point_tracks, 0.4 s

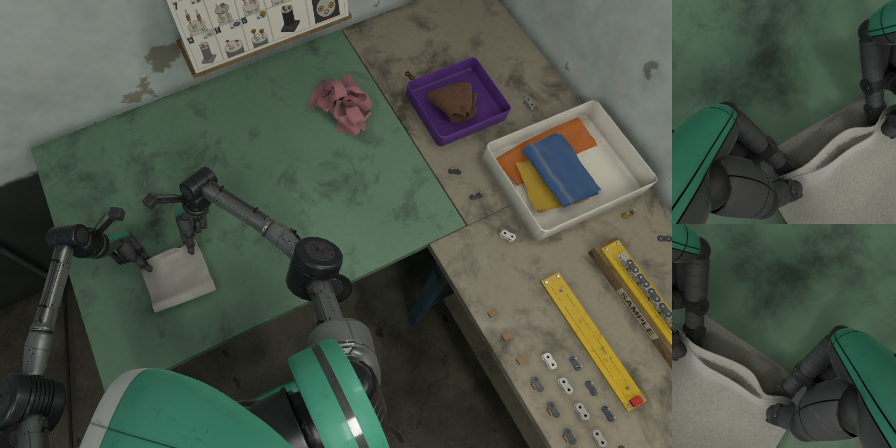R -358 57 1277, 0 91 42, -49 -36 79, 0, tips 14 39 126, 17 53 126, 7 44 67, -10 42 59, -22 41 54. L -453 98 1257, 54 67 52, 21 48 -85, 0, tips 15 -39 125, 18 -53 126, 7 -45 63, -10 -43 56, -22 -42 51. Base. Camera 2042, 0 -39 -92
0: (182.3, 200.7, 1.227)
1: (189.6, 247.8, 1.269)
2: (187.4, 244.6, 1.285)
3: (0.014, 0.039, 0.126)
4: (0.017, 0.053, 0.126)
5: (0.007, 0.044, 0.067)
6: (-0.010, 0.042, 0.059)
7: (-0.022, 0.041, 0.054)
10: (108.7, 230.9, 1.196)
11: (146.4, 266.0, 1.249)
12: (147.1, 261.5, 1.266)
13: (0.015, -0.039, 0.125)
14: (0.018, -0.053, 0.126)
15: (0.007, -0.045, 0.063)
16: (-0.010, -0.043, 0.056)
17: (-0.022, -0.042, 0.051)
base: (0.000, 0.000, 0.000)

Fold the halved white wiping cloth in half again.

0: (182.8, 201.3, 1.222)
1: (190.1, 248.6, 1.264)
2: (187.9, 245.3, 1.280)
3: (0.015, 0.034, 0.125)
4: (0.016, 0.060, 0.125)
5: (0.007, 0.044, 0.073)
6: (-0.010, 0.039, 0.065)
7: (-0.022, 0.040, 0.057)
10: (108.2, 232.0, 1.191)
11: (146.0, 267.3, 1.244)
12: (146.8, 262.6, 1.261)
13: (0.015, -0.034, 0.124)
14: (0.016, -0.060, 0.125)
15: (0.007, -0.043, 0.073)
16: (-0.010, -0.041, 0.062)
17: (-0.022, -0.040, 0.056)
